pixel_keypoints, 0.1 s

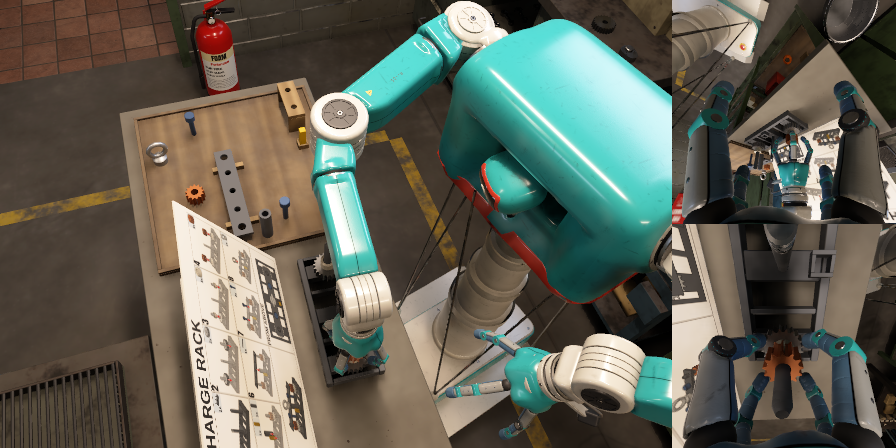R 32 219 962, -4 53 85, 86 45 -24, 55, tips 0 -34 123, 34 0 123, 0 34 123, -34 0 123. L 235 238 823, -38 31 87, 19 95 -25, 126, tips 0 73 123, 73 0 123, 0 -73 123, -73 0 123. Camera 1005, 3 -53 -85

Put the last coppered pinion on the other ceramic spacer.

R524638479501664480536694481t500501500i500500500m500500500r500500500 L712728500
